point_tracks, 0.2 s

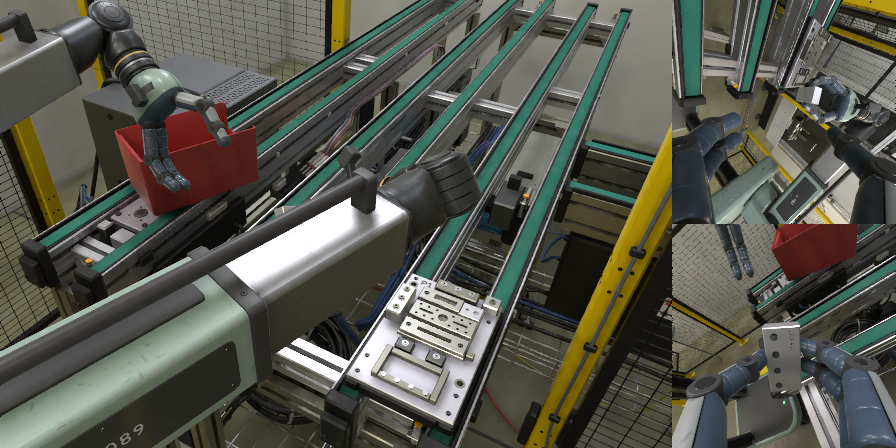R -56 9 744, -72 21 66, 67 -5 74, 28, tips 0 -23 145, 12 21 146, -12 22 146. L -199 -92 778, 57 81 -9, 71 -55 -44, 90, tips 0 54 145, 12 -53 146, -12 -53 146. Camera 1557, 3 -79 -62
0: (359.5, 210.2, 0.665)
1: (281.5, 230.8, 0.726)
2: (306.5, 228.7, 0.762)
3: (0.000, -0.023, 0.145)
4: (0.012, 0.021, 0.146)
5: (-0.012, 0.022, 0.146)
10: (152.1, 93.5, 0.789)
11: (220.5, 135.6, 0.753)
12: (175.2, 181.3, 0.802)
13: (0.000, 0.054, 0.145)
14: (0.012, -0.053, 0.146)
15: (-0.012, -0.053, 0.146)

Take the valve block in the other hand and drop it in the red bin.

0: (345.5, 197.0, 0.682)
1: (266.5, 193.2, 0.738)
2: (282.2, 194.7, 0.765)
3: (0.000, 0.003, 0.134)
4: (0.012, 0.002, 0.139)
5: (-0.012, 0.001, 0.139)
10: (164.7, 106.8, 0.812)
11: (234.2, 123.7, 0.758)
12: (197.0, 185.3, 0.795)
13: (0.000, 0.055, 0.145)
14: (0.012, -0.054, 0.146)
15: (-0.012, -0.054, 0.146)
